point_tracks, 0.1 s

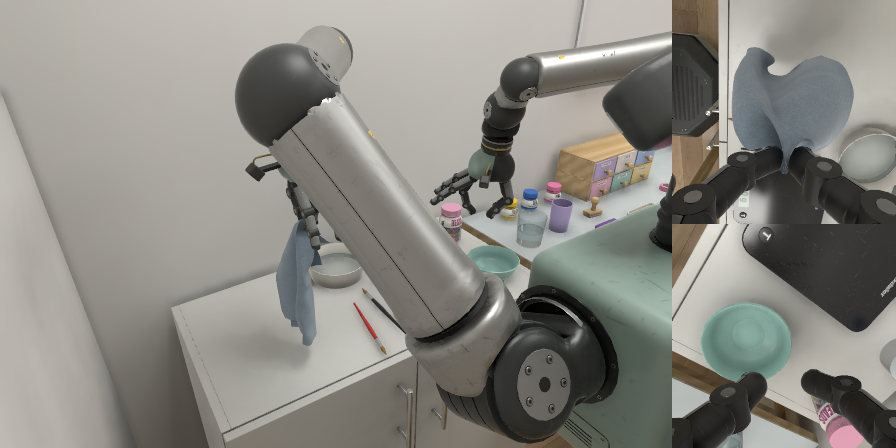R 320 -32 1082, -1 81 59, -94 -21 27, 21, tips 0 -20 145, 23 102 129, 0 19 146, -23 102 129. L -53 -9 875, 6 87 49, -50 -40 77, 0, tips 0 11 145, 23 -78 145, 0 -7 147, -23 -78 145. Camera 1510, -5 -87 -49
0: (491.7, 160.3, 1.012)
1: (490.3, 210.5, 1.077)
2: (471.3, 206.7, 1.088)
3: (0.000, -0.020, 0.145)
4: (0.023, 0.102, 0.129)
5: (0.000, 0.019, 0.146)
6: (-0.023, 0.102, 0.129)
10: (298.6, 154.7, 0.816)
11: (302.4, 215.8, 0.883)
12: (307.7, 220.3, 0.868)
13: (0.000, 0.011, 0.145)
14: (0.023, -0.078, 0.145)
15: (0.000, -0.007, 0.147)
16: (-0.023, -0.078, 0.145)

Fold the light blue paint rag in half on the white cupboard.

0: (491.8, 160.3, 1.012)
1: (490.3, 210.5, 1.077)
2: (471.5, 206.7, 1.088)
4: (0.023, 0.103, 0.129)
5: (0.000, 0.018, 0.146)
6: (-0.023, 0.103, 0.129)
10: (298.7, 154.7, 0.816)
11: (302.5, 215.8, 0.883)
12: (307.7, 220.2, 0.868)
13: (0.000, 0.001, 0.141)
15: (0.000, 0.008, 0.140)
